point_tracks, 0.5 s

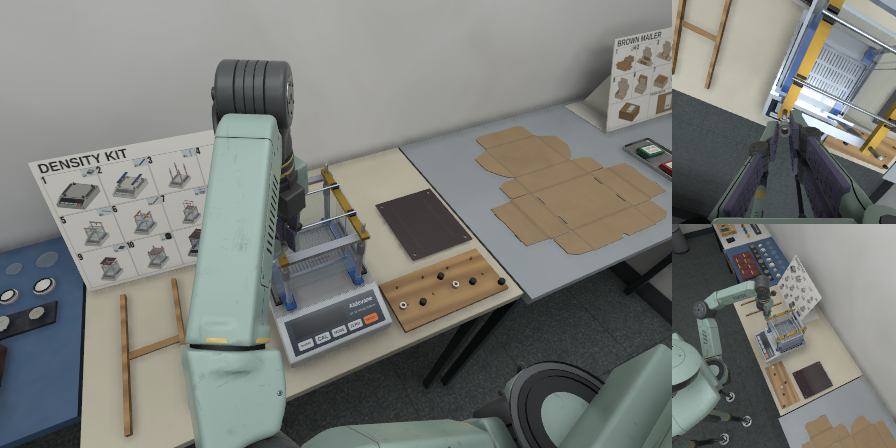R -85 27 547, -1 65 76, 68 -55 49, 12. Base. Camera 1542, 1 -65 -76
0: (271.2, 184.0, 0.456)
1: (272.9, 246.3, 0.539)
2: (288.4, 234.5, 0.555)
base: (0.000, 0.000, 0.000)

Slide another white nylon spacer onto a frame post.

0: (269.2, 184.0, 0.461)
1: (274.1, 243.5, 0.547)
2: (283.9, 236.1, 0.557)
